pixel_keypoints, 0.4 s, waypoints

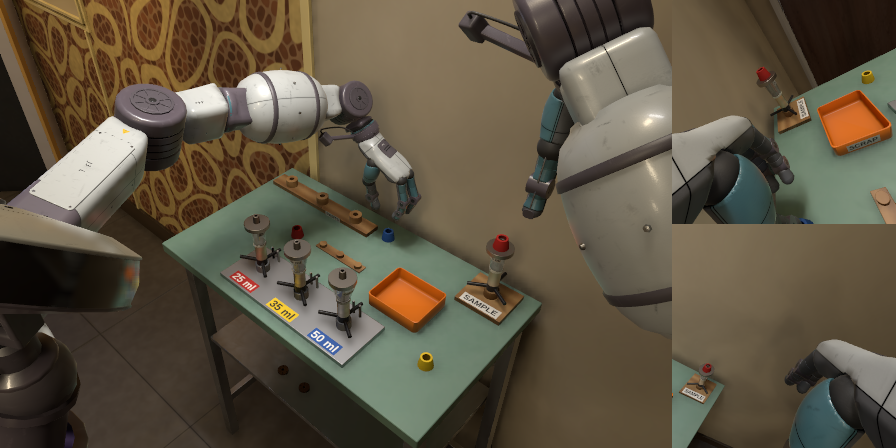R 268 -53 668, 2 77 63, 75 -43 50, 119, tips 21 -13 152, 30 130 154, 6 130 155. L 118 -40 1341, 1 78 63, -87 -31 40, 37, tips 21 -29 153, 34 -87 155, 9 -87 155. Base. Camera 934, -2 -77 -63

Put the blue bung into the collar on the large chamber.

R760284501t500500500 L555418533540478529566485534t500500500i500500500m500500500 B500500500
